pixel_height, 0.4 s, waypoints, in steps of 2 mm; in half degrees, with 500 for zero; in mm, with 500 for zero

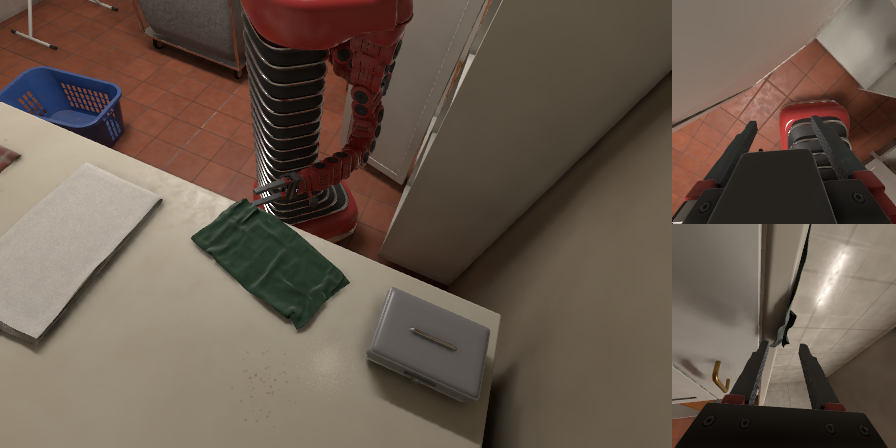R -128 855 607, -79 -21 -58, 16 -98 13, 44. L 335 1053 1437, 0 100 0, 38 0 -92, 80. Camera 1750, 10 84 53, 99 -12 0

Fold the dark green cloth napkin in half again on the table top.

R249200446498495503500 L379086349
